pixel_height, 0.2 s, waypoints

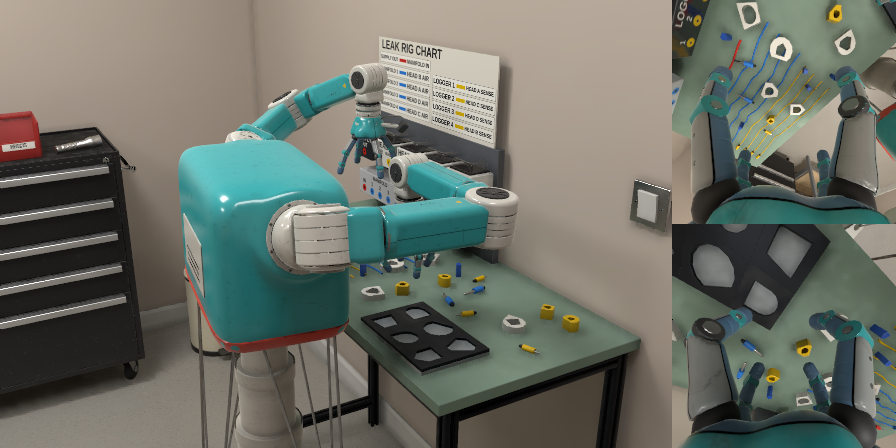R 145 641 1467, -1 100 0, -27 0 96, 82, tips 0 -51 123, 43 0 123, 0 43 123, -44 0 123. L 70 488 1714, 0 100 0, 35 0 -94, 126, tips 0 73 123, 73 0 123, 0 -73 123, -73 0 123. Base. Camera 752, -1 35 94, 100 2 0

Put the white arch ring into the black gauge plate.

R378275061500500500488t500504500i495500500m500495500r505500500 L368166265 B501500500
